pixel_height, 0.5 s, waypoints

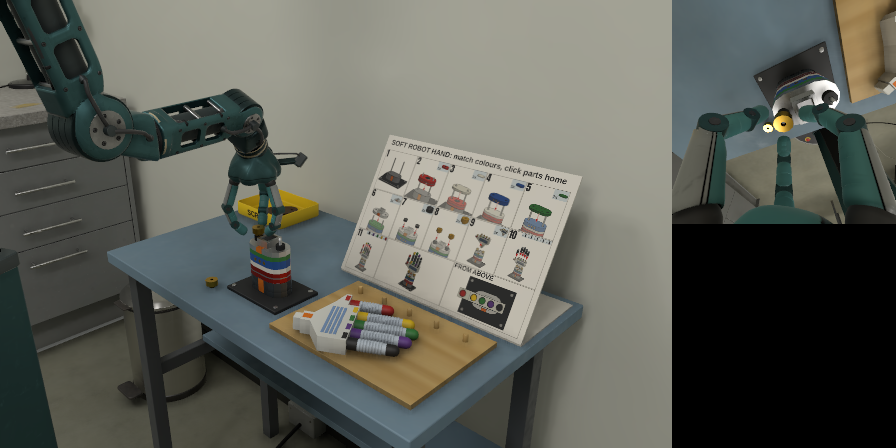R -153 455 1116, 0 100 -1, -16 -1 -99, 42, tips 0 -29 152, 25 14 152, -25 15 153. Base. Camera 590, 0 38 93, 100 1 0

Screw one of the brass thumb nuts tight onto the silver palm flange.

R258224135500372501501t500500500i500500500m500500500 B500500500
